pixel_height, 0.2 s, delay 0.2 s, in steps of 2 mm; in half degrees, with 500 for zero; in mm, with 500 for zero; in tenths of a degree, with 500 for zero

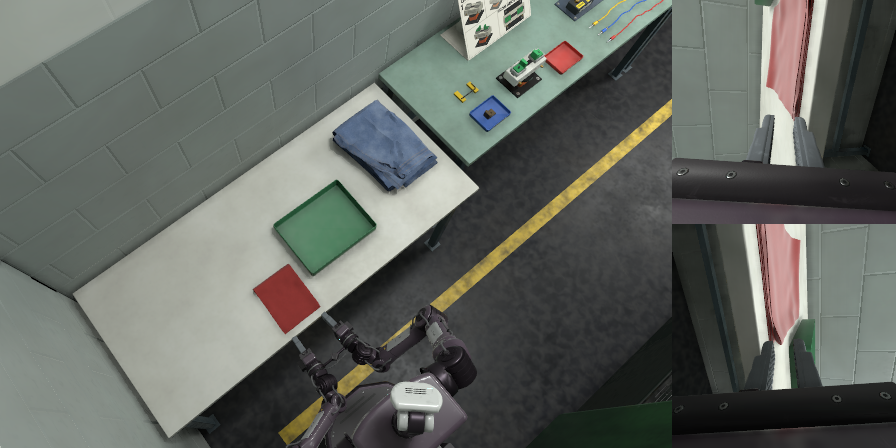R -19 2174 454, -67 21 71, -14 -98 15, 20. L -131 2172 359, -56 21 80, 13 98 -17, 20. Base. Camera 2206, 1 93 36, 100 -1 0

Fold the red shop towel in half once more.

R323313019494500496500 L293337020494499496500 B500500500
